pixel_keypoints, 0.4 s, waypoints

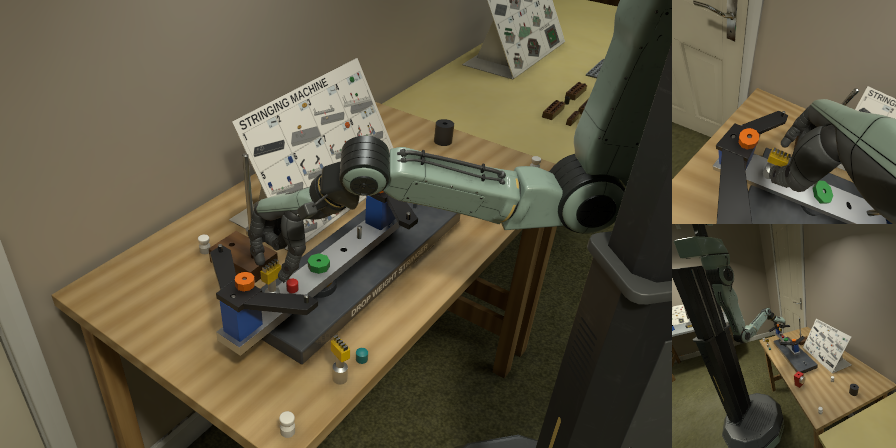R -107 67 1124, -20 88 44, -74 -43 52, 22, tips 19 28 149, 20 85 150, 7 52 89, -14 48 79. Base. Camera 895, 1 -81 -59

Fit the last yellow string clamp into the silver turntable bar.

R462445473460548481444533477t500500500i500499500m500500500r500500500 B500500500
